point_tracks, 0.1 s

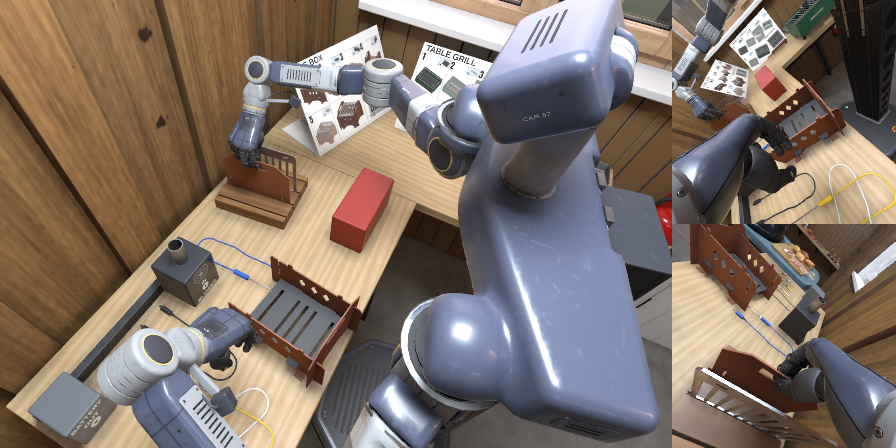R -223 -166 1078, -7 60 80, -33 74 -58, 0, tips 16 45 124, 23 53 125, 6 51 125, -10 40 63, -21 39 57. L -177 227 694, -7 60 80, -53 65 -54, 22, tips 15 -28 124, 24 -66 125, 6 -65 125, -10 -40 66, -22 -39 59. Base. Camera 1793, 8 -60 -80
0: (248.8, 127.4, 0.982)
1: (254.9, 159.7, 1.084)
2: (251.6, 164.5, 1.072)
3: (0.016, 0.045, 0.124)
4: (0.023, 0.053, 0.125)
5: (0.006, 0.051, 0.125)
6: (-0.010, 0.040, 0.063)
7: (-0.021, 0.039, 0.057)
10: (224.0, 325.3, 0.598)
11: (226.2, 362.3, 0.682)
12: (242.3, 342.5, 0.705)
13: (0.015, -0.028, 0.124)
14: (0.024, -0.066, 0.125)
15: (0.006, -0.065, 0.125)
16: (-0.010, -0.040, 0.066)
17: (-0.022, -0.039, 0.059)
base: (0.000, 0.000, 0.000)

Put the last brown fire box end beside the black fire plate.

0: (247.9, 117.9, 0.959)
1: (254.0, 151.9, 1.060)
2: (250.7, 156.7, 1.049)
3: (0.018, 0.064, 0.116)
4: (0.021, 0.044, 0.122)
5: (0.005, 0.040, 0.120)
6: (-0.010, 0.040, 0.061)
7: (-0.021, 0.040, 0.055)
10: (224.4, 325.5, 0.598)
11: (226.5, 362.4, 0.682)
12: (242.5, 342.7, 0.704)
16: (-0.010, -0.041, 0.065)
17: (-0.021, -0.039, 0.059)
